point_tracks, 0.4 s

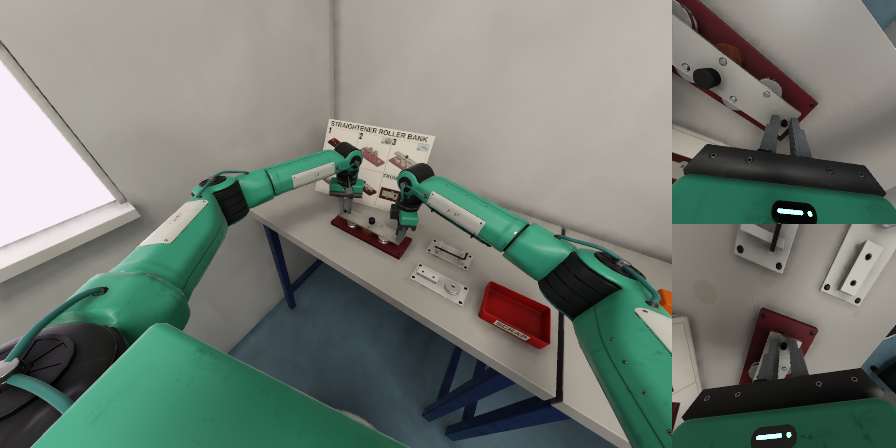R 206 35 726, 0 73 69, -11 68 -72, 16. L 36 -53 821, 0 73 69, -99 -10 11, 16. Base. Camera 578, 0 -73 -68
0: (407.0, 204.9, 0.644)
1: (398.2, 230.0, 0.739)
2: (399.3, 237.9, 0.713)
10: (345.8, 180.6, 0.739)
11: (339.9, 208.2, 0.823)
12: (349.7, 209.1, 0.819)
base: (0.000, 0.000, 0.000)

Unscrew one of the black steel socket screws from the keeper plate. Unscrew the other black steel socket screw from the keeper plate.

0: (407.0, 204.9, 0.644)
1: (396.7, 232.1, 0.732)
2: (400.9, 236.0, 0.719)
10: (346.1, 180.5, 0.740)
11: (342.5, 209.4, 0.818)
12: (347.3, 207.8, 0.825)
